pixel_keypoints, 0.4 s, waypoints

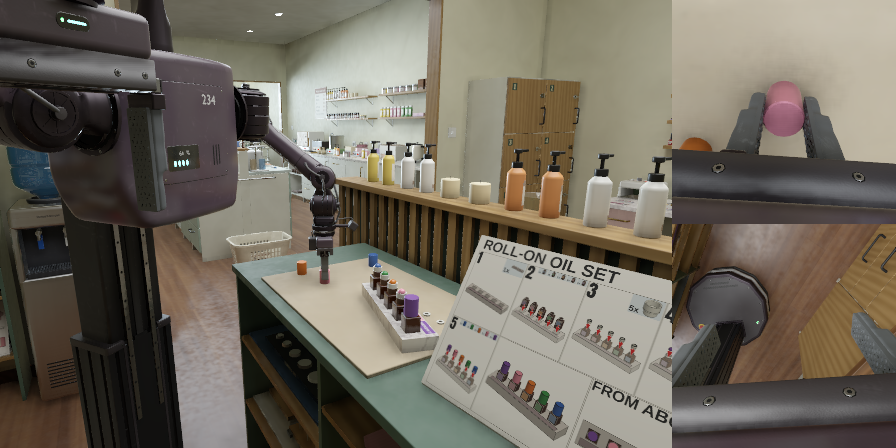R -165 -9 272, 1 97 23, -43 21 -88, 110. L -34 148 1292, 1 97 23, 6 23 -97, 30. Base. Camera 478, -1 -97 -23

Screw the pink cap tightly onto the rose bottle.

R208167501321453501128511501 L490489477492552481490546474 B500500500
